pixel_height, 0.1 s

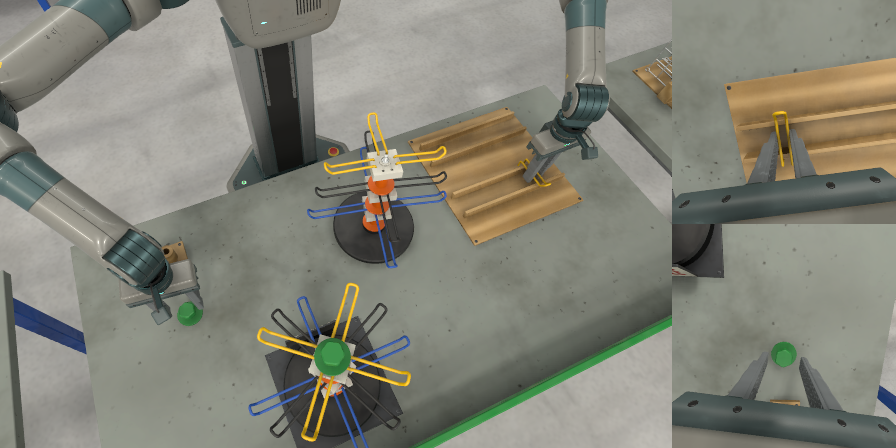R -316 893 280, 0 100 0, -96 0 -29, 57. L 524 921 646, 0 100 0, -92 0 -40, 21. Base. Camera 944, 1 88 47, 100 -1 0

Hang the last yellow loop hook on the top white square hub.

R182306051 L535170047500500500479 B500500500
